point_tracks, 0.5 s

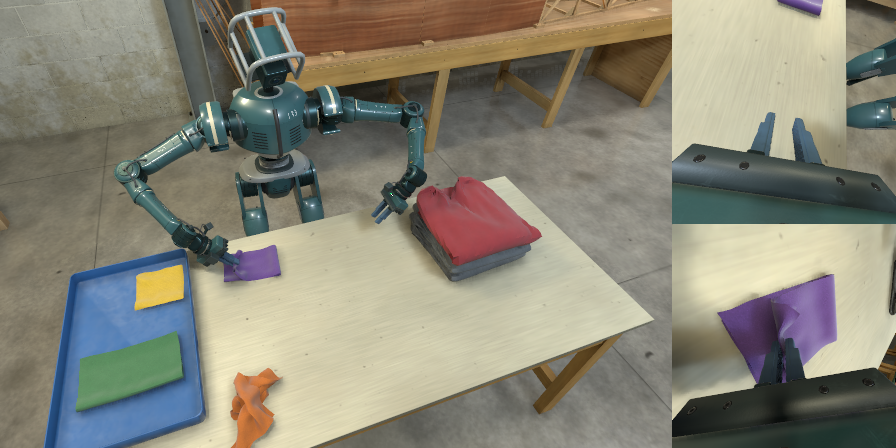R -362 138 1443, 63 47 62, 76 -55 -35, 7. L 151 -24 1499, -61 68 40, -30 -67 68, 26. Base. Camera 1938, 0 -71 -70
0: (205.7, 247.0, 1.369)
1: (231.1, 263.5, 1.448)
2: (236.1, 259.6, 1.439)
10: (397.8, 193.3, 1.451)
11: (373.6, 212.4, 1.514)
12: (378.2, 220.5, 1.483)
base: (0.000, 0.000, 0.000)

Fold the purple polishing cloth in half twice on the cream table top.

0: (204.2, 245.8, 1.366)
1: (226.8, 264.1, 1.450)
2: (235.7, 257.6, 1.435)
10: (397.7, 193.3, 1.451)
11: (373.6, 212.4, 1.514)
12: (378.2, 220.5, 1.483)
